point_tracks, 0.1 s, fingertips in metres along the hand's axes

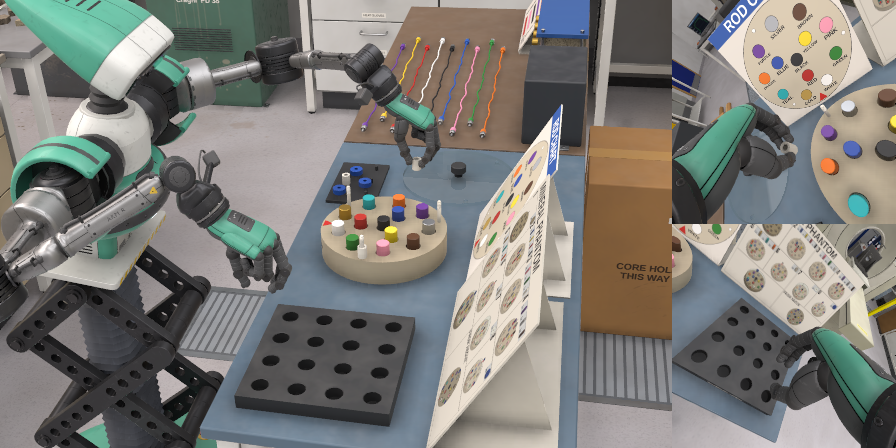R -122 90 1523, 5 86 51, 98 5 -19, 31, tips 15 24 124, 23 70 125, 6 70 125, -10 40 66, -22 39 59. L 162 -131 1939, 4 86 51, -97 -8 22, 10, tips 15 -35 124, 24 -61 125, 6 -59 125, -10 -42 57, -22 -42 52. Base. Camera 1039, -5 -85 -52
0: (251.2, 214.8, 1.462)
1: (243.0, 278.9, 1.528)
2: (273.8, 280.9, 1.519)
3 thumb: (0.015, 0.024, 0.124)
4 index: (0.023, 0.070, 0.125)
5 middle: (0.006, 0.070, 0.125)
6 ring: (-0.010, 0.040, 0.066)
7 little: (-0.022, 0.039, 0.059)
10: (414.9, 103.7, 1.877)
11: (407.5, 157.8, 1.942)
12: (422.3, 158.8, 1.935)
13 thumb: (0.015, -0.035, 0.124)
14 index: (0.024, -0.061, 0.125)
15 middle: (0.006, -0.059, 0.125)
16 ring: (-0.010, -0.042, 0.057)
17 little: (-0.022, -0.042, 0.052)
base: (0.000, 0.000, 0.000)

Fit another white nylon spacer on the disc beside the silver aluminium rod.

0: (251.2, 215.1, 1.462)
1: (243.2, 279.1, 1.528)
2: (273.7, 281.2, 1.519)
4 index: (0.023, 0.069, 0.125)
10: (429.3, 116.1, 1.828)
11: (424.4, 171.5, 1.891)
12: (434.5, 171.6, 1.889)
13 thumb: (0.015, -0.040, 0.123)
14 index: (0.024, -0.059, 0.124)
15 middle: (0.006, -0.056, 0.124)
16 ring: (-0.010, -0.043, 0.058)
17 little: (-0.022, -0.042, 0.053)
